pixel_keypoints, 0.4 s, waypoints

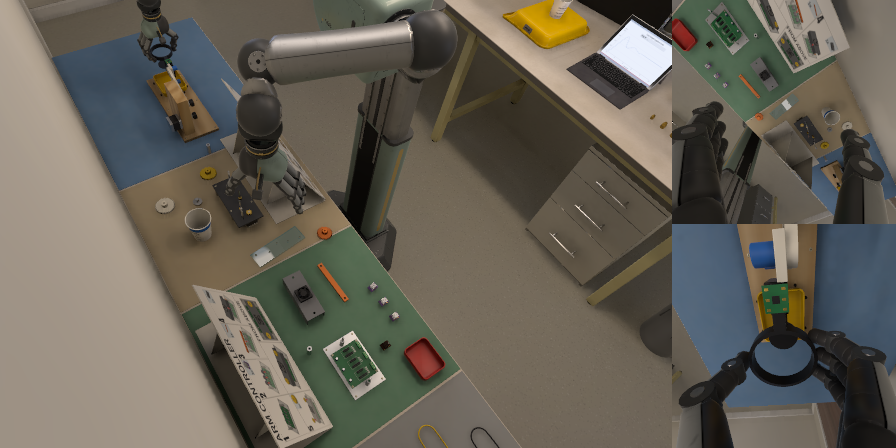R -627 -620 1663, -14 46 88, -83 43 -35, 70, tips 0 -46 145, 23 35 147, 0 42 146, -23 37 147. L -147 -61 968, -8 53 84, -99 -14 -1, 126, tips 0 76 145, 23 -74 147, 0 -74 147, -23 -74 147. Base. Camera 2160, 8 -53 -84

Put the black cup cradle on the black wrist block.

R318200501335238500315247503t500511499i500497500m500490499r500495499 L426399500395448500464462500 B500500500
